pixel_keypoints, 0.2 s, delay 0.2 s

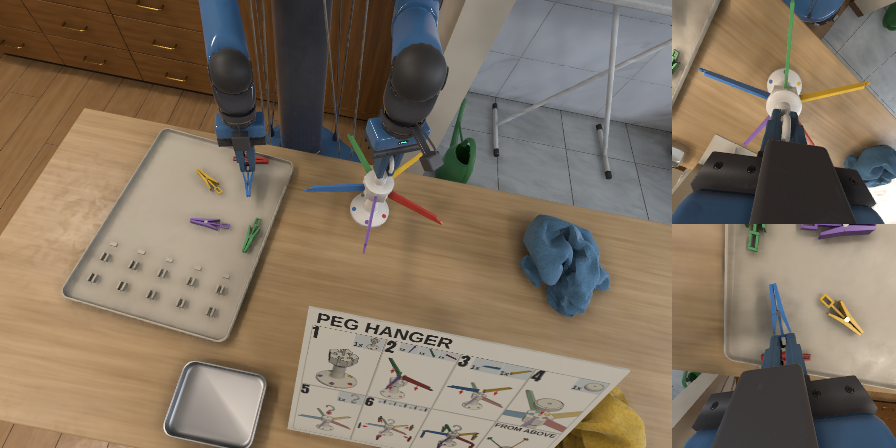R -198 -135 825, -6 59 80, -99 7 -13, 10. L 92 -106 700, -9 44 89, 95 -22 21, 11. Camera 1556, 9 -44 -89

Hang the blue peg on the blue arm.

R402338487415404487406405489 L562351500551414498542417501
